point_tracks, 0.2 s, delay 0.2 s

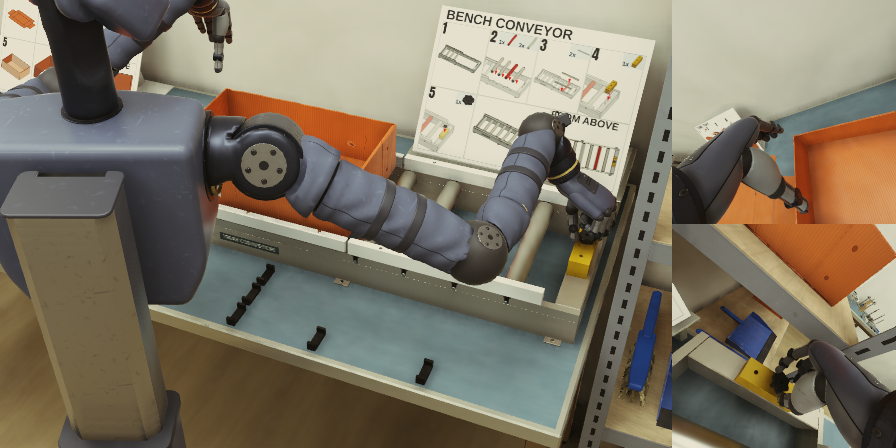R 448 18 1590, 2 79 62, 91 24 -33, 11, tips 4 30 124, 25 67 126, 7 45 69, -10 42 61, -21 41 56. L -219 -332 1716, 2 79 62, -3 62 -78, 96, tips 15 12 123, 21 -106 124, 4 -106 125, -13 -107 122, -28 -104 102. Base. Camera 1132, -2 -78 -62
0: (596.8, 178.4, 1.516)
1: (577.0, 231.1, 1.595)
2: (594.6, 235.4, 1.585)
3: (0.004, 0.030, 0.124)
4: (0.025, 0.067, 0.126)
5: (0.007, 0.045, 0.069)
6: (-0.010, 0.042, 0.061)
7: (-0.021, 0.041, 0.056)
10: (214.7, -8.2, 1.642)
11: (217.2, 65.2, 1.671)
12: (224.8, 37.0, 1.762)
13: (0.015, 0.012, 0.123)
14: (0.021, -0.106, 0.124)
15: (0.004, -0.106, 0.125)
16: (-0.013, -0.107, 0.122)
17: (-0.028, -0.104, 0.102)
base: (0.000, 0.000, 0.000)

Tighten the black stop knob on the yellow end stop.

0: (596.6, 178.1, 1.515)
1: (579.7, 231.6, 1.593)
2: (591.5, 234.5, 1.586)
3: (0.018, 0.031, 0.124)
4: (0.015, 0.065, 0.125)
5: (0.006, 0.045, 0.069)
7: (-0.021, 0.041, 0.055)
10: (214.4, -8.2, 1.642)
11: (217.0, 65.2, 1.671)
12: (224.6, 37.0, 1.762)
